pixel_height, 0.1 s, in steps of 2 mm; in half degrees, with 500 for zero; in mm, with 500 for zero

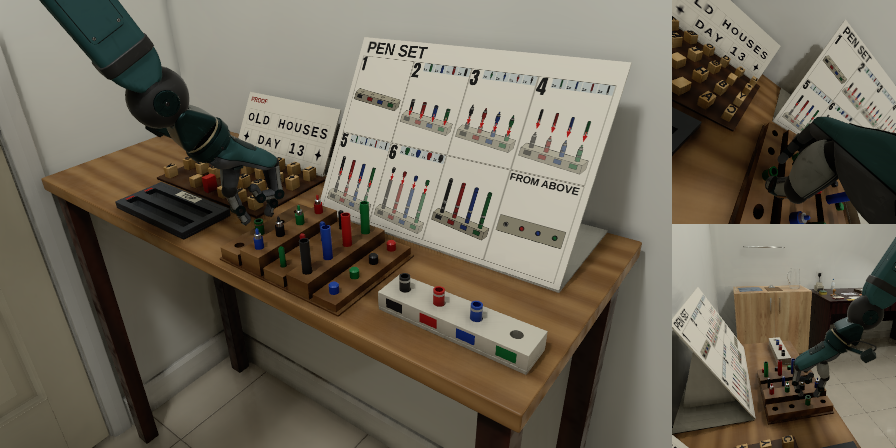R -146 396 765, 0 100 0, 84 0 54, 13, tips 16 27 124, 16 66 125, 7 44 74. Camera 1257, -3 48 87, 100 7 0

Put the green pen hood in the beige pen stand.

R257215427500500500494t500506499i500494499m500500499
